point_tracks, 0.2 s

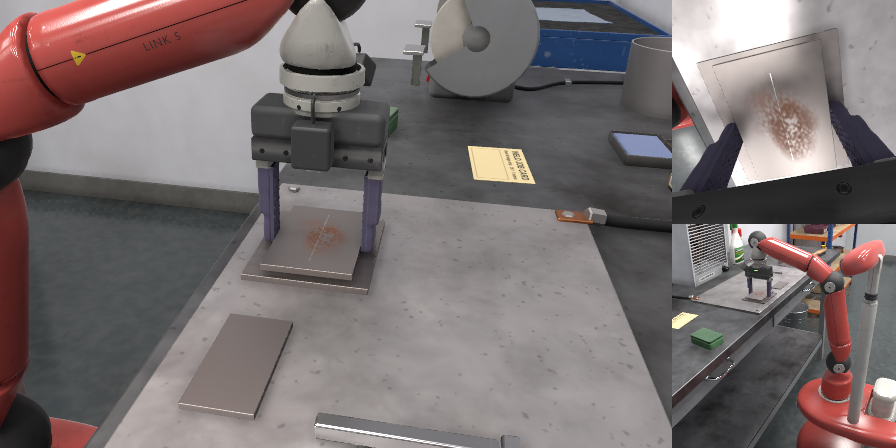R -15 6 564, -3 89 45, 98 10 -15, 80. Camera 1195, 3 -89 -45
0: (320.7, 102.7, 0.510)
1: (266.6, 224.2, 0.572)
2: (372.1, 235.6, 0.557)

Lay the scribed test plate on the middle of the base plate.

0: (320.4, 103.5, 0.510)
1: (271.5, 225.3, 0.572)
2: (366.4, 235.6, 0.558)
